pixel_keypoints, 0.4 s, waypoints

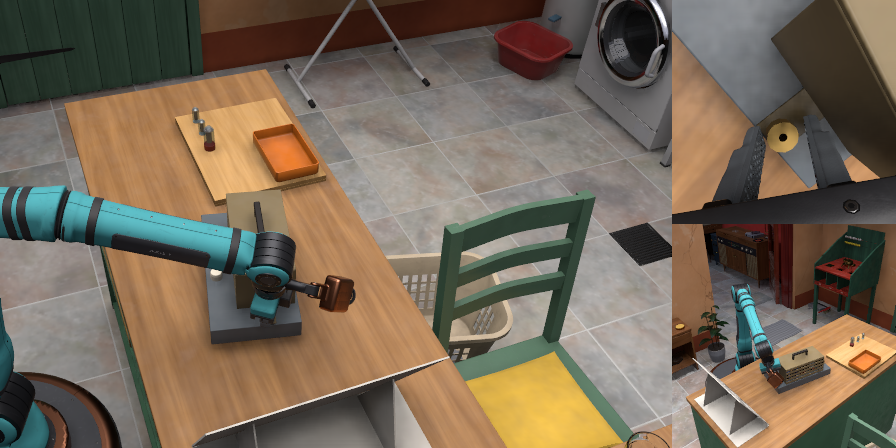R -140 185 1629, -10 54 84, 23 -81 54, 34. Base. Camera 1312, 5 -74 -67

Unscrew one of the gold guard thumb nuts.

R433591500433642504429621496 B500500500
